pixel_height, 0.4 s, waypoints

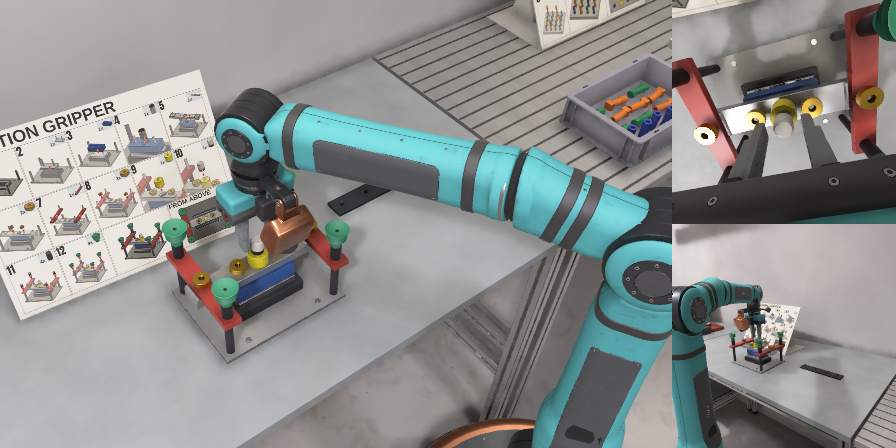R -87 886 831, 0 100 0, 80 0 60, 38. Base. Camera 1031, 3 72 70, 100 -4 0

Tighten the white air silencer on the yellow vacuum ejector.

R256240135500500500500
